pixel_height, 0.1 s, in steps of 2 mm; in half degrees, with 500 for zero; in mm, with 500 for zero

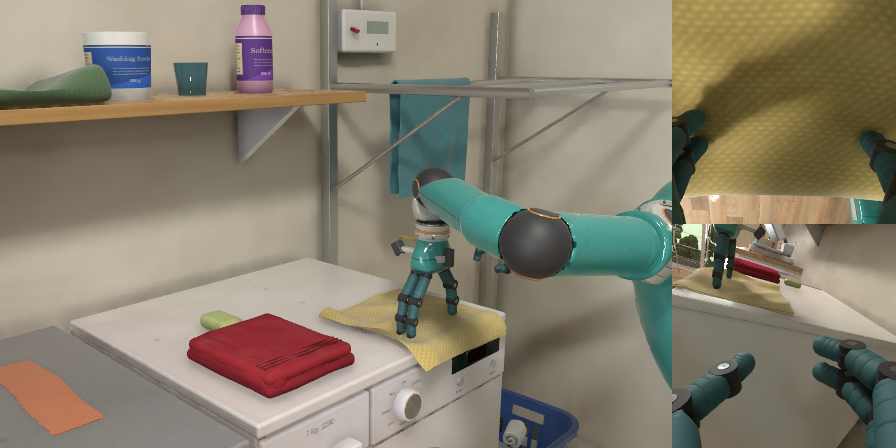R 338 436 1512, -83 10 -55, -55 -34 77, 45, tips 0 -32 145, 12 30 146, -12 30 146. L 166 450 1199, 0 100 1, 68 0 73, 122, tips 0 70 145, 12 -69 146, -12 -69 146. Camera 1317, 0 23 97, 100 0 0

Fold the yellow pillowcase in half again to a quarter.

R489259440500500500501t500500500i500500500m500500500 L430311438500499499498t500499500i500501501m500502501
